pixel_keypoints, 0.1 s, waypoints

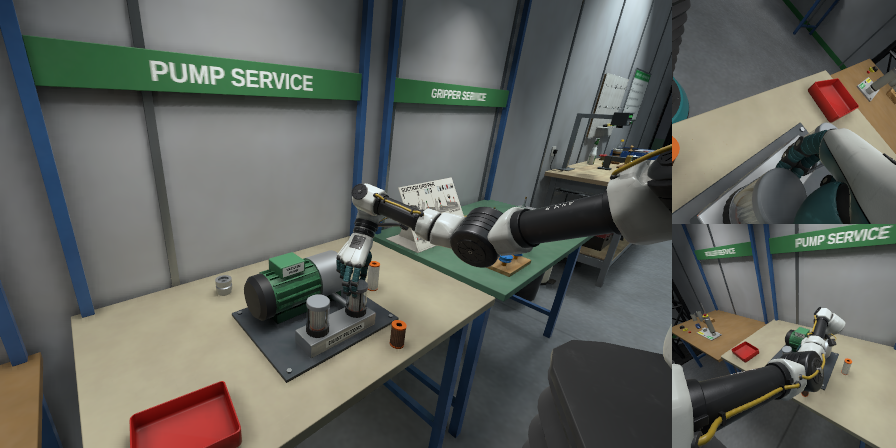R 57 167 875, -4 94 35, -47 29 -83, 53, tips 15 13 124, 24 81 125, 6 81 126, -10 40 66, -21 39 60. Base. Camera 593, 4 -94 -35

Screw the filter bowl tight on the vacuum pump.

R523530500525583495515598505t501511499i499494500m500494499r500500500l499500500 B499500500
